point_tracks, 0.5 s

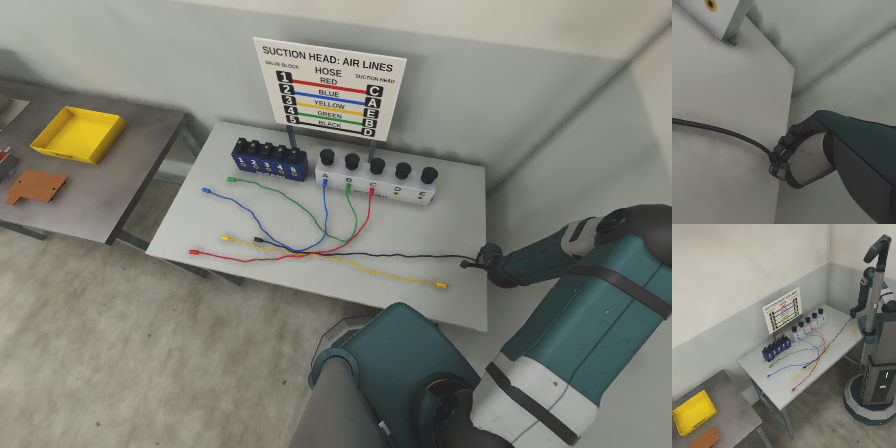R 502 133 896, 10 48 87, 51 -78 37, 11, tips 16 35 123, 23 62 125, 7 62 125. Base. Head 53 66. Camera 923, 0 -41 -91
0: (494.5, 247.5, 0.791)
1: (477.9, 264.9, 0.890)
2: (480.6, 257.4, 0.901)
3: (0.016, 0.035, 0.123)
4: (0.023, 0.062, 0.125)
5: (0.007, 0.062, 0.125)
base: (0.000, 0.000, 0.000)
head: (0.931, 1.151)

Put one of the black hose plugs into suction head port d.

0: (498.8, 228.6, 0.762)
1: (488.0, 252.8, 0.848)
2: (487.3, 247.7, 0.859)
3: (0.015, 0.051, 0.117)
4: (0.023, 0.055, 0.123)
5: (0.006, 0.052, 0.120)
